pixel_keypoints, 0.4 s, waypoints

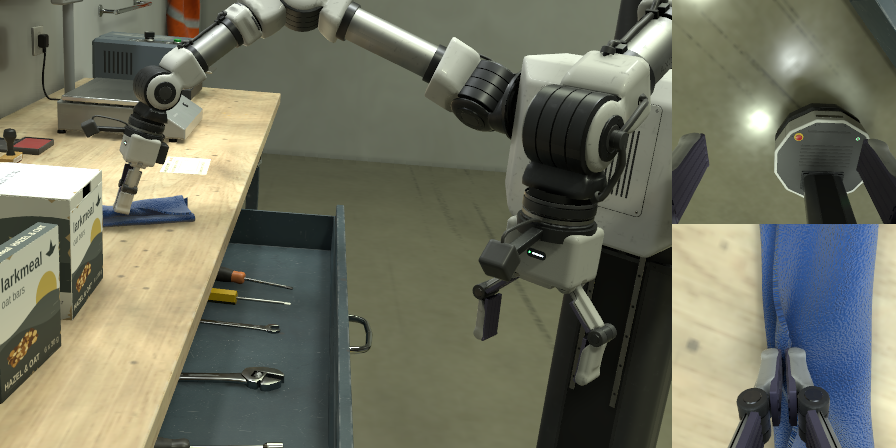R -383 -35 1459, -33 92 19, -41 -32 85, 3. L 185 125 762, -8 95 31, -71 -27 65, 96. Camera 650, 8 -95 -31

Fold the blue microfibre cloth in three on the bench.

R306375499289472500287467497 L715518500644664500750735500
